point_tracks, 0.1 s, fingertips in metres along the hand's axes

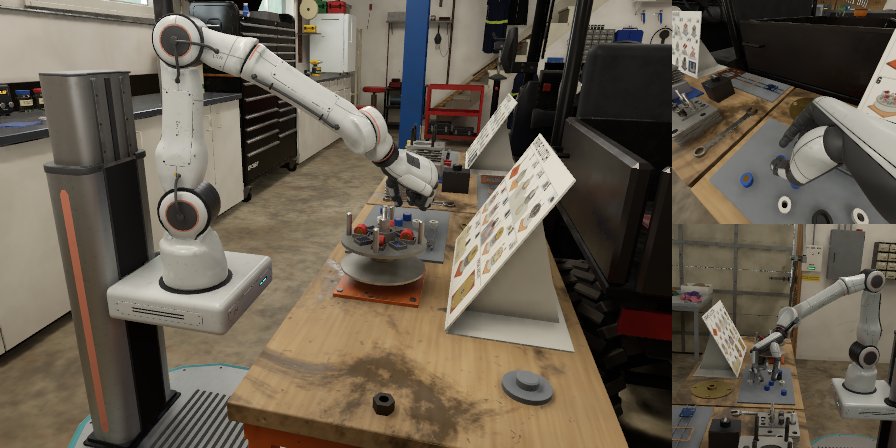R 189 -60 1276, -2 61 79, 100 1 1, 13, tips 21 42 177, 22 91 178, 9 62 105, -14 57 93, -30 56 84. Base. Camera 419, 1 -94 -33
0: (414.6, 167.6, 1.180)
1: (401.4, 199.7, 1.276)
2: (414.3, 199.9, 1.276)
3 thumb: (0.021, 0.042, 0.177)
4 index: (0.022, 0.091, 0.178)
5 middle: (0.009, 0.062, 0.105)
6 ring: (-0.014, 0.057, 0.093)
7 little: (-0.030, 0.056, 0.084)
base: (0.000, 0.000, 0.000)

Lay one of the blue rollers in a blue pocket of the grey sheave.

0: (414.0, 171.6, 1.183)
1: (401.2, 203.3, 1.278)
2: (414.0, 203.5, 1.278)
5 middle: (0.009, 0.061, 0.105)
